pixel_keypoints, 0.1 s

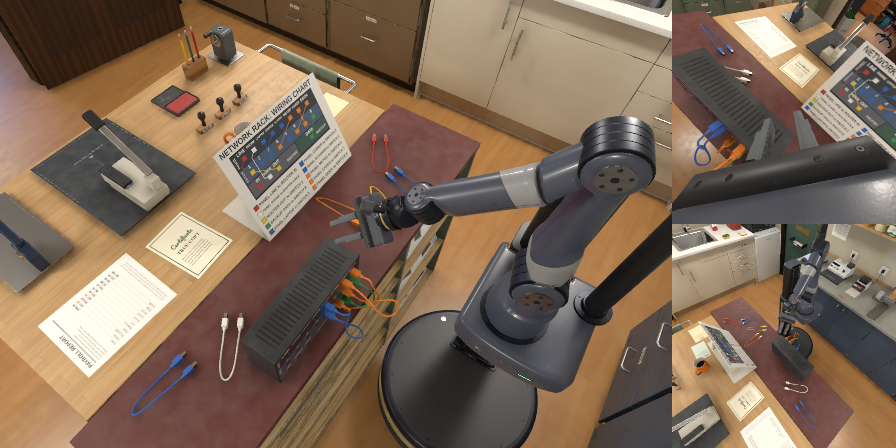R 6 17 1047, -78 26 57, -28 -96 6, 30. Base. Camera 2005, 0 -58 -82

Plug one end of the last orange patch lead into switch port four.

R553476517516515519507486514 B500500500
